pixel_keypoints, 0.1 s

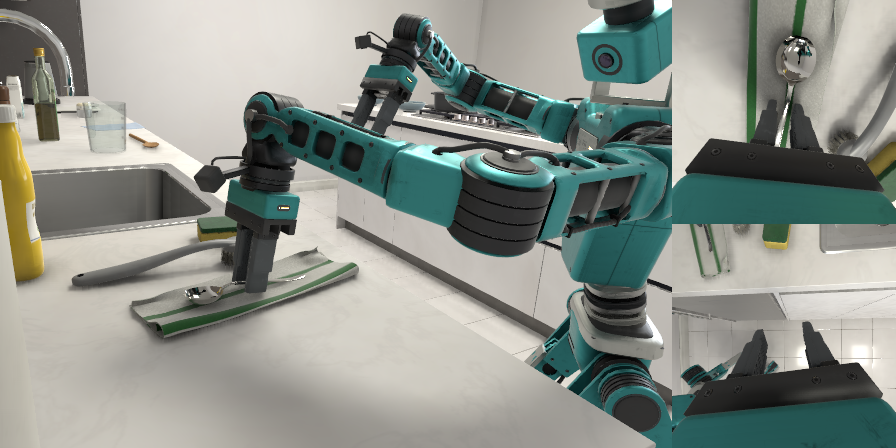R 60 -183 1011, -42 90 -5, -63 -25 73, 51. L -113 72 693, -18 96 19, -63 -26 73, 22. Camera 1210, 4 -95 -30

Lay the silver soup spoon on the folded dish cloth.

R556273500 L428447500
